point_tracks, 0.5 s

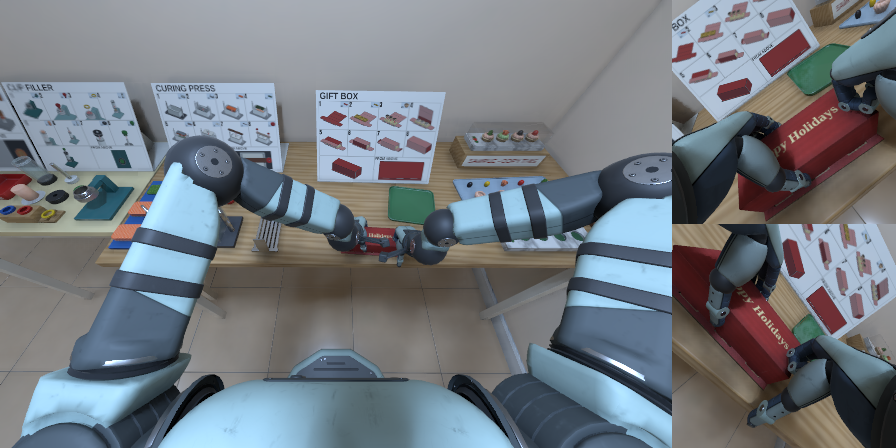R 181 72 661, 0 58 81, 5 -81 58, 48, tips 13 -10 103, 15 37 53, -1 64 103, -9 32 49. L 87 44 677, 31 57 76, -5 81 -58, 58, tips 11 -5 104, 18 -75 105, 3 -76 105, -10 -77 102. Base. Head 0 54. Camera 607, 0 -58 -81
0: (407.2, 223.9, 0.563)
1: (397.7, 257.8, 0.641)
2: (395.1, 237.6, 0.681)
3: (0.013, -0.010, 0.103)
4: (0.015, 0.037, 0.053)
5: (-0.001, 0.064, 0.103)
6: (-0.009, 0.032, 0.049)
10: (354.0, 213.9, 0.585)
11: (364.0, 249.0, 0.654)
12: (363.4, 226.9, 0.699)
13: (0.011, -0.005, 0.104)
14: (0.018, -0.075, 0.105)
15: (0.003, -0.076, 0.105)
16: (-0.010, -0.077, 0.102)
base: (0.000, 0.000, 0.000)
head: (0.000, 0.949)

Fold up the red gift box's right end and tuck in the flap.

0: (426.6, 219.1, 0.544)
1: (409.8, 254.3, 0.622)
2: (406.4, 233.6, 0.661)
3: (0.013, -0.011, 0.103)
4: (0.015, 0.037, 0.054)
5: (0.003, 0.062, 0.105)
6: (-0.009, 0.032, 0.050)
10: (354.2, 213.9, 0.585)
11: (364.2, 246.7, 0.659)
12: (363.7, 228.9, 0.695)
13: (0.018, -0.048, 0.093)
14: (0.017, -0.048, 0.101)
15: (0.003, -0.063, 0.103)
16: (-0.009, -0.071, 0.103)
